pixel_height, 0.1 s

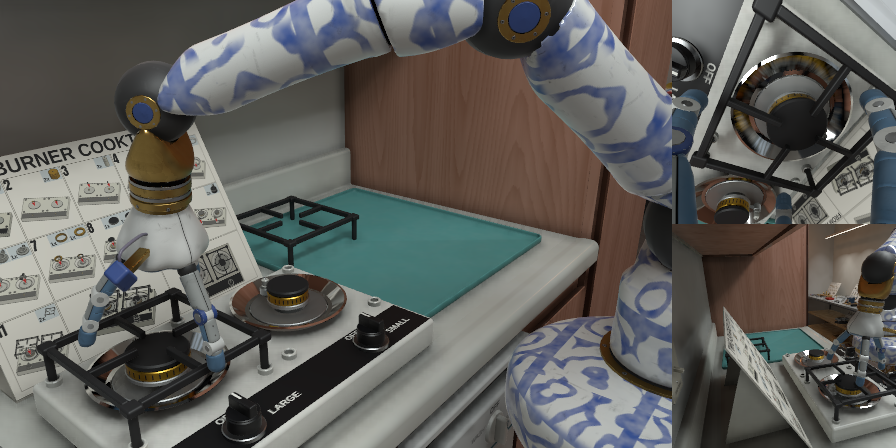R -192 349 600, -10 99 10, -76 -14 64, 142, tips 0 -82 147, 71 41 147, -71 41 146. Base. Camera 472, -1 36 93, 100 2 0

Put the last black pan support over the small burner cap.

R185290145500500500500t500500500i500500499m499501500 B500500500
